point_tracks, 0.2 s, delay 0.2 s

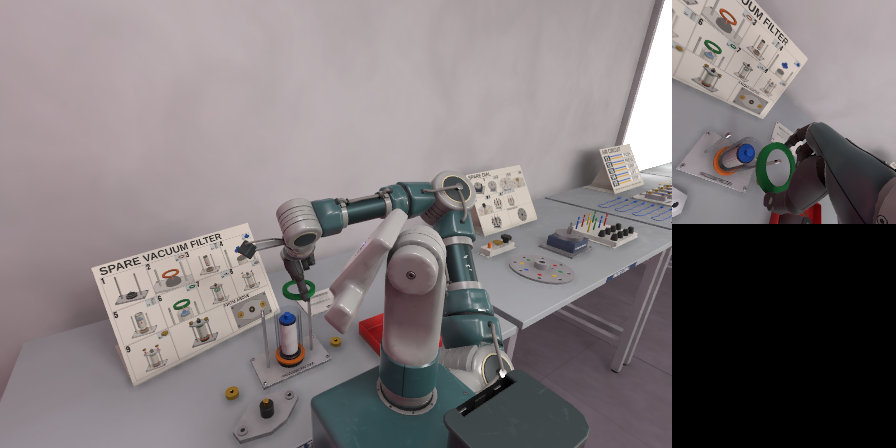R -84 143 789, 18 89 41, -36 -33 87, 47, tips 16 5 124, 15 91 126, 7 45 63, -10 42 56, -22 41 51. Base. Camera 657, -2 -93 -37
0: (286.2, 239.7, 0.740)
1: (302.5, 292.5, 0.760)
2: (294.6, 278.3, 0.819)
3: (0.016, 0.005, 0.124)
4: (0.015, 0.091, 0.126)
5: (0.007, 0.045, 0.063)
6: (-0.010, 0.042, 0.056)
7: (-0.022, 0.041, 0.051)
base: (0.000, 0.000, 0.000)

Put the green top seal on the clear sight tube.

0: (273.2, 249.8, 0.764)
1: (289.3, 298.1, 0.794)
2: (281.1, 287.7, 0.837)
3: (0.016, 0.017, 0.124)
4: (0.016, 0.080, 0.126)
5: (0.007, 0.044, 0.063)
6: (-0.010, 0.043, 0.056)
7: (-0.021, 0.041, 0.052)
